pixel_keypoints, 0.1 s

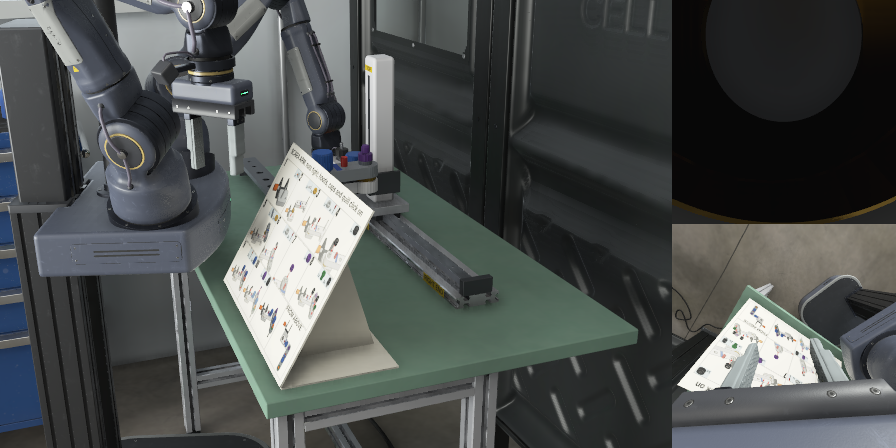R -172 -88 1212, 2 94 35, -86 -16 48, 60. L -19 -29 1964, 2 94 34, -94 13 -31, 15. Base. Camera 664, -2 -94 -34

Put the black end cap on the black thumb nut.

R375284500403413500360402500 L490400498486475499496472497 B500500500
